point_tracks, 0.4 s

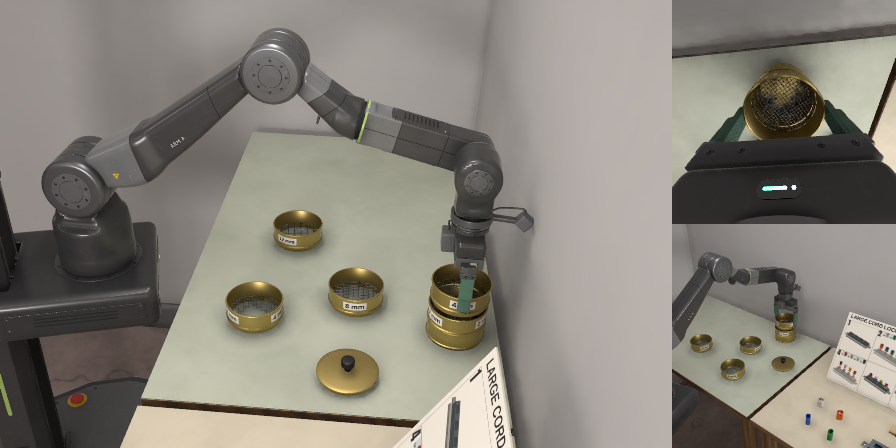R 221 108 1284, -3 85 53, -8 53 -85, 105. Base. Camera 878, 3 -84 -53
0: (469.1, 226.6, 1.220)
1: (458.4, 263.6, 1.337)
2: (462.8, 306.2, 1.231)
base: (0.000, 0.000, 0.000)

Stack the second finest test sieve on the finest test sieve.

0: (468.3, 227.4, 1.223)
1: (457.9, 265.9, 1.335)
2: (461.9, 305.0, 1.238)
